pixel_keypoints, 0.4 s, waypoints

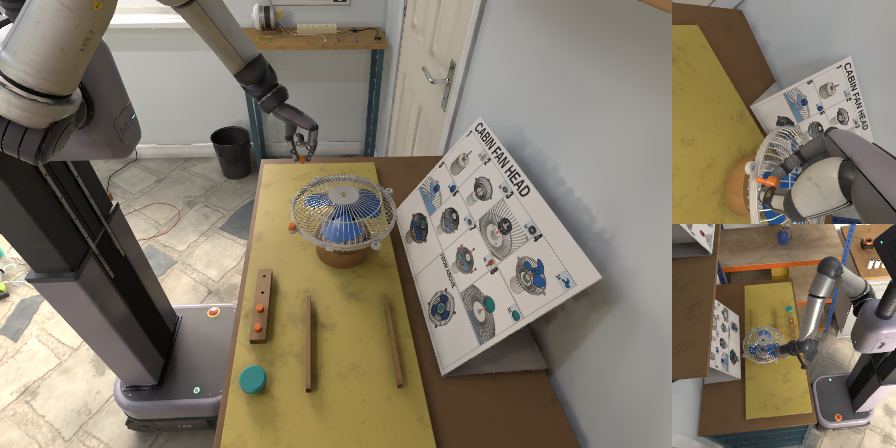R -71 -144 787, -2 89 45, 100 2 -1, 4, tips 13 27 105, 13 49 105, 6 37 56, -8 35 50. Base. Camera 630, 1 -72 -69

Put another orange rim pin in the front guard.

R475311536470399499478399499t500505499i500495499m500500500
